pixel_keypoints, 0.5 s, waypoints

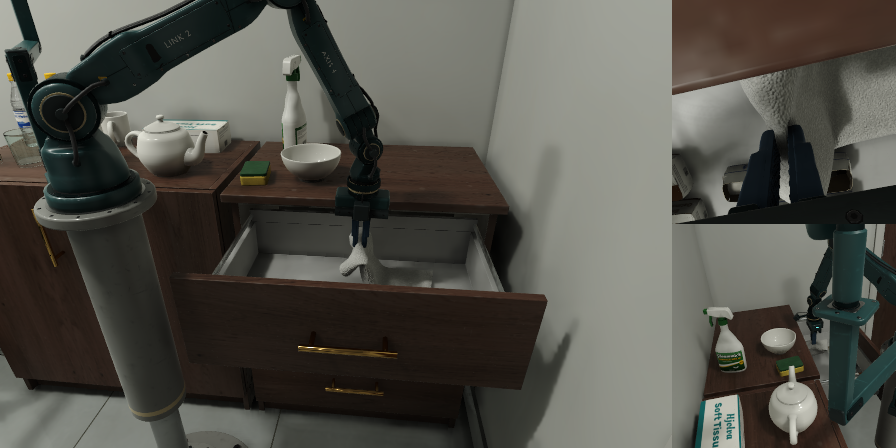R 53 38 912, -2 86 52, 99 7 -7, 9. Camera 591, 0 -88 -47

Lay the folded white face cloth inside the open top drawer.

R493500549489564548498564548
